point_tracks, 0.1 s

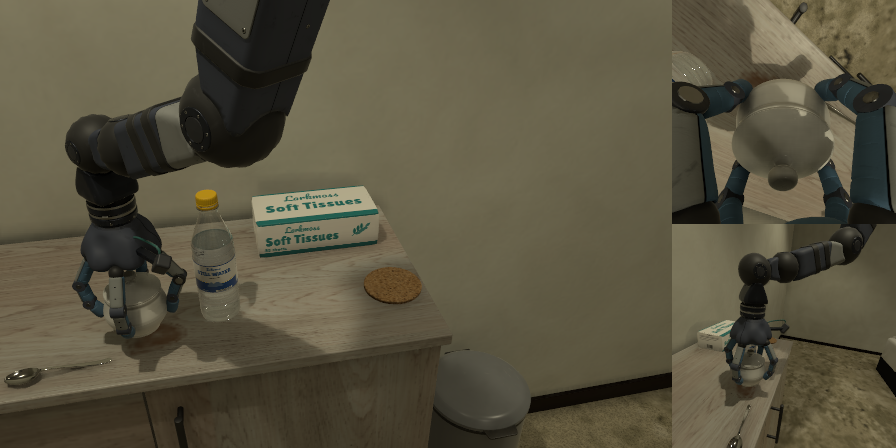R -289 118 815, 0 86 52, -100 5 -8, 81, tips 0 -50 146, 49 0 146, 0 47 146, -48 0 146. Base. Camera 602, 0 -85 -52
0: (118.2, 234.5, 0.753)
1: (170.1, 302.8, 0.819)
2: (98.3, 306.9, 0.811)
3: (0.000, -0.050, 0.146)
4: (0.049, 0.000, 0.146)
5: (0.000, 0.047, 0.146)
6: (-0.048, 0.000, 0.146)
base: (0.000, 0.000, 0.000)

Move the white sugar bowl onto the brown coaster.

0: (132.4, 244.6, 0.732)
1: (179.2, 314.2, 0.798)
2: (116.4, 317.9, 0.791)
3: (0.000, -0.030, 0.141)
4: (0.020, -0.002, 0.138)
5: (0.000, 0.018, 0.139)
6: (-0.019, 0.000, 0.139)
